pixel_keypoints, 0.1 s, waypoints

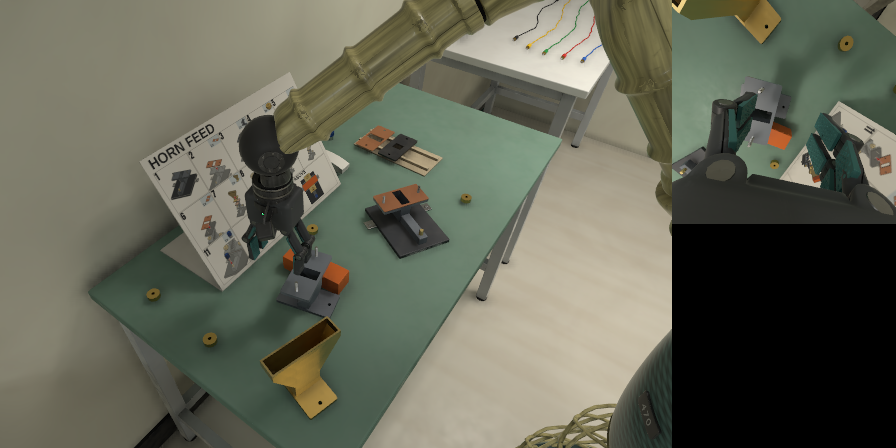R -100 52 844, -2 72 70, -92 -28 27, 76. Base. Camera 781, 1 -71 -70

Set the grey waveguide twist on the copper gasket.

R460465505487552504440526506 B501500500
